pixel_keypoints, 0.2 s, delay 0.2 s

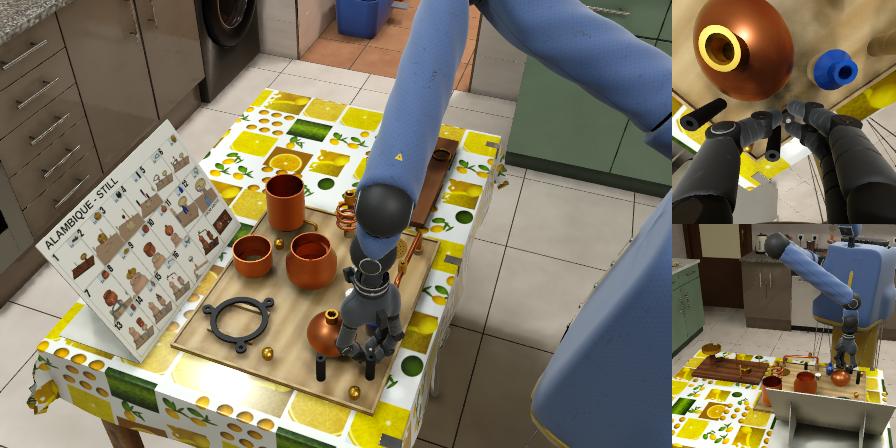R 60 239 1233, 0 74 67, 90 -29 32, 3, tips 0 -13 176, 15 13 178, -15 12 177. Base. Camera 1046, 0 -74 -67

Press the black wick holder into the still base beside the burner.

R533607479527674481535668479t500513495i500489495m500491496
